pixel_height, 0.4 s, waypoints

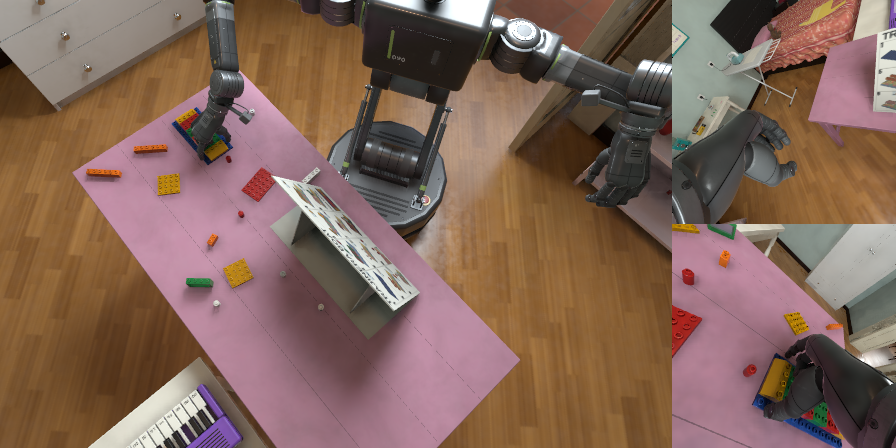R -333 1195 712, 0 100 0, -75 0 -66, 56, tips 15 -2 124, 15 95 125, 6 44 71, -10 41 61, -21 39 56. L 541 814 404, 0 100 0, 7 0 100, 26, tips 15 -26 124, 21 -67 126, 4 -67 125, -12 -68 122, -28 -70 109. Base. Camera 1223, 2 93 37, 100 -3 0

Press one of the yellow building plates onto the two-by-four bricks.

R210138076500500500501t500500500i500500500m500500502r500499505l500501504 L591187409t500500500i500500500m500500500r500499500l500500500 B500500500
